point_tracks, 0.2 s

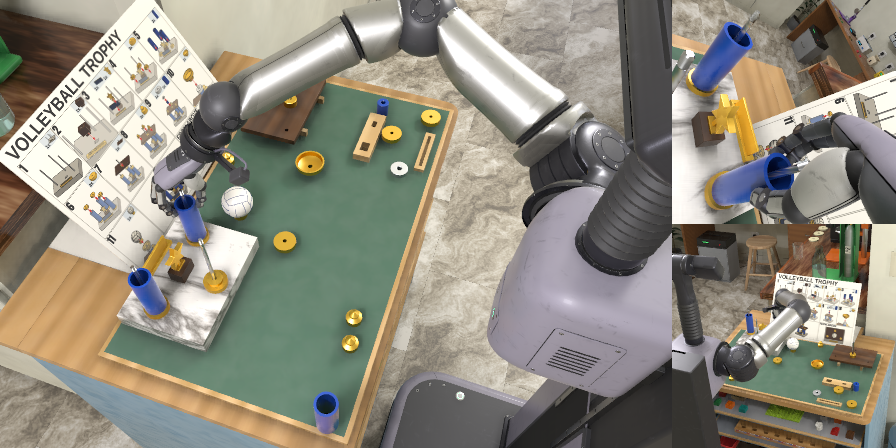R -243 -30 906, 0 57 82, -96 23 -15, 27, tips 13 18 105, 20 58 106, 5 57 105, -9 36 47. Base. Camera 866, -1 -56 -83
0: (165.0, 154.4, 0.807)
1: (198.6, 201.0, 0.909)
2: (169.2, 207.5, 0.902)
3: (0.013, 0.018, 0.105)
4: (0.020, 0.058, 0.106)
5: (0.005, 0.057, 0.105)
6: (-0.009, 0.036, 0.047)
base: (0.000, 0.000, 0.000)

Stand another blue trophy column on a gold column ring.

0: (165.2, 155.6, 0.809)
1: (199.4, 201.8, 0.912)
2: (168.9, 208.6, 0.904)
3: (0.013, 0.016, 0.105)
4: (0.020, 0.059, 0.106)
5: (0.005, 0.059, 0.105)
